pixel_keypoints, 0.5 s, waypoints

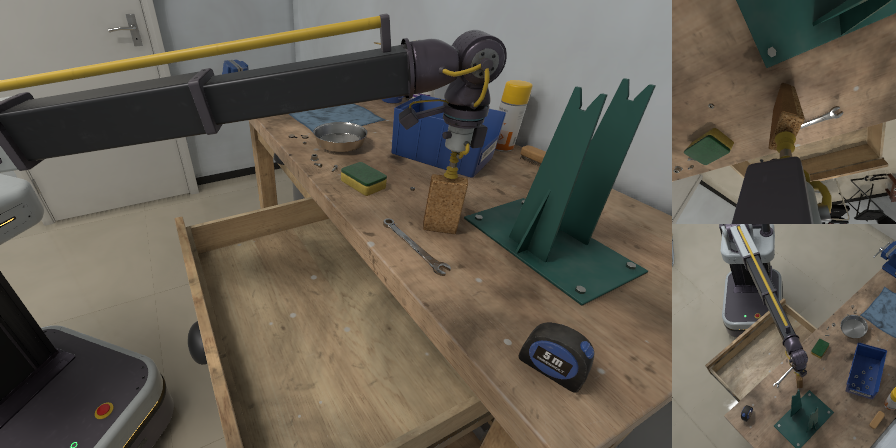R 204 -86 649, -1 81 58, 31 56 -77, 0. Camera 1302, 1 -81 -58

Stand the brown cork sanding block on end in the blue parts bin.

R627327502
